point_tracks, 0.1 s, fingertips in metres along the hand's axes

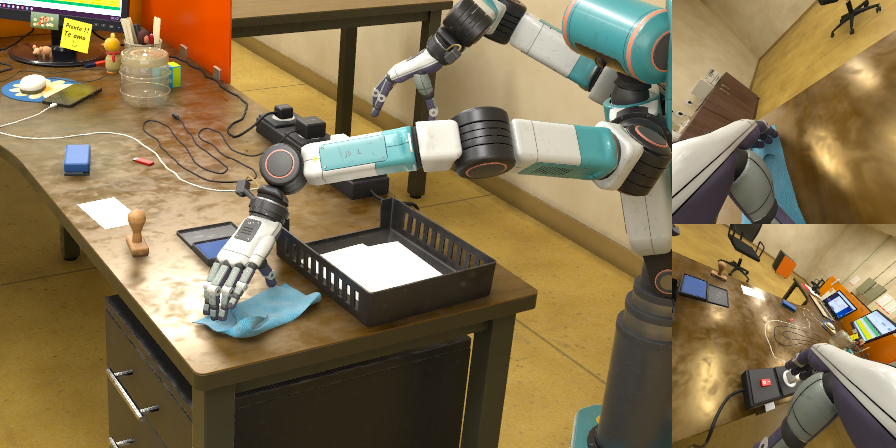R 130 -211 2172, -5 91 41, -96 -15 22, 93, tips 15 -10 122, 21 103 119, 4 105 123, -13 105 119, -28 101 98. L -152 121 1796, 4 93 36, 62 -31 73, 93, tips 15 26 115, 21 -117 110, 4 -118 114, -13 -119 111, -29 -114 89. Camera 858, 5 -91 -41
0: (407.0, 54.1, 2.123)
1: (430.9, 118.1, 2.159)
2: (374.0, 110.5, 2.184)
3 thumb: (0.015, -0.010, 0.122)
4 index: (0.021, 0.103, 0.119)
5 middle: (0.004, 0.105, 0.123)
6 ring: (-0.013, 0.105, 0.119)
7 little: (-0.028, 0.101, 0.098)
10: (234.8, 229.0, 1.752)
11: (263.4, 286.3, 1.837)
12: (215.6, 311.5, 1.755)
13 thumb: (0.015, 0.026, 0.115)
14 index: (0.021, -0.117, 0.110)
15 middle: (0.004, -0.118, 0.114)
16 ring: (-0.013, -0.119, 0.111)
17 little: (-0.029, -0.114, 0.089)

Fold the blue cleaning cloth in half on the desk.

0: (406.9, 54.1, 2.123)
1: (430.9, 118.2, 2.159)
2: (373.9, 110.6, 2.184)
10: (234.9, 229.7, 1.752)
11: (263.4, 287.0, 1.836)
12: (215.6, 312.1, 1.754)
13 thumb: (0.015, 0.021, 0.117)
14 index: (0.021, -0.116, 0.111)
16 ring: (-0.013, -0.115, 0.114)
17 little: (-0.029, -0.111, 0.092)
